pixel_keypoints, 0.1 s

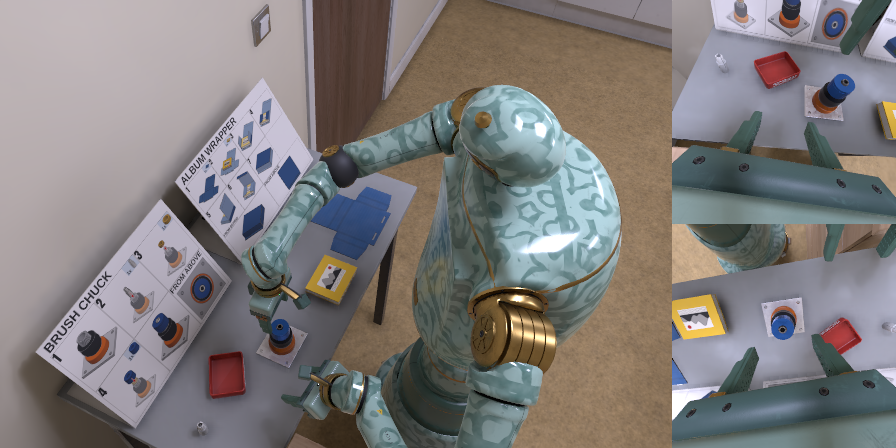R -135 195 1316, 1 59 81, -35 76 -54, 75. L -84 345 1272, -62 13 77, 51 -68 52, 60. Base. Camera 2137, 1 -60 -80

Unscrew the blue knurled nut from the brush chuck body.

R434589502448604502430657502 L495746500 B500500500
